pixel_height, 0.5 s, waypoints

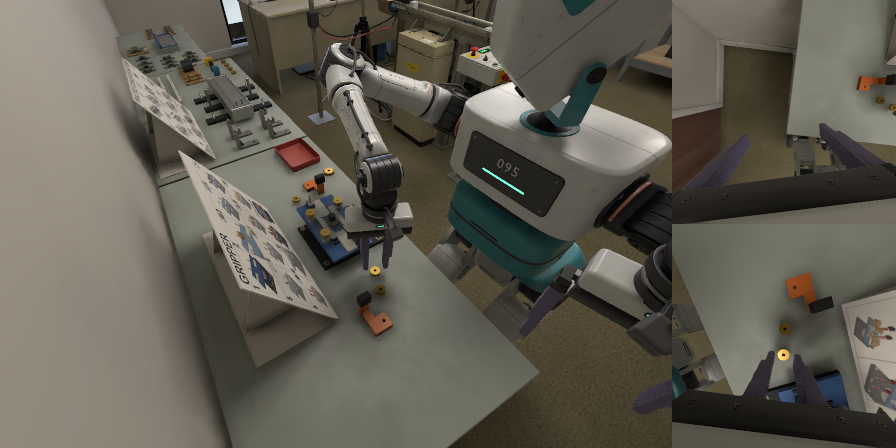R 61 606 439, 0 100 0, -100 0 -7, 34. L 302 444 153, 0 100 0, -70 0 71, 128. Base. Camera 651, -4 73 68, 100 5 0

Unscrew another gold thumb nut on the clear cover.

R369241112500615500500 L581360207 B500500500
